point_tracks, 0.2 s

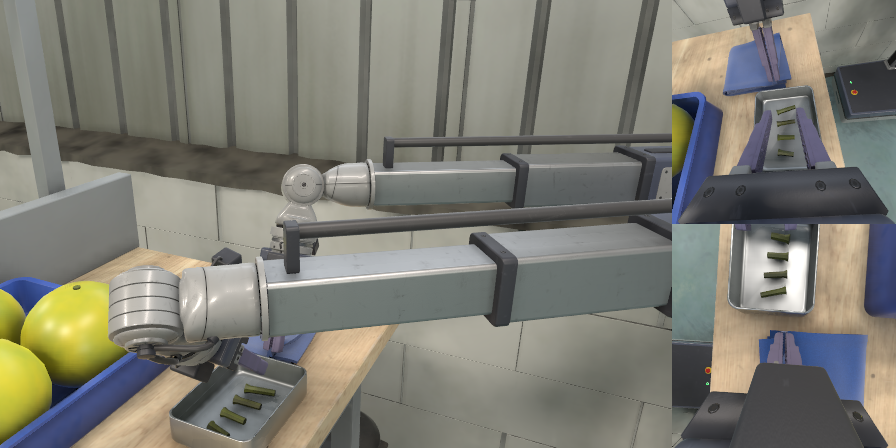R -93 177 844, -18 98 -3, -91 -15 39, 3. L -117 172 711, 21 41 89, 92 23 -33, 35. Camera 1402, 1 -94 -35
0: (287.3, 262.6, 0.847)
1: (279.7, 343.6, 0.839)
2: (266.2, 340.0, 0.848)
10: (201.9, 338.1, 0.604)
11: (261.6, 366.6, 0.702)
12: (223.5, 352.9, 0.720)

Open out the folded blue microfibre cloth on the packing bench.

0: (291.8, 251.6, 0.866)
1: (277.5, 330.5, 0.843)
2: (266.9, 327.4, 0.854)
10: (204.8, 334.4, 0.611)
11: (264.5, 362.7, 0.708)
12: (226.3, 350.8, 0.726)
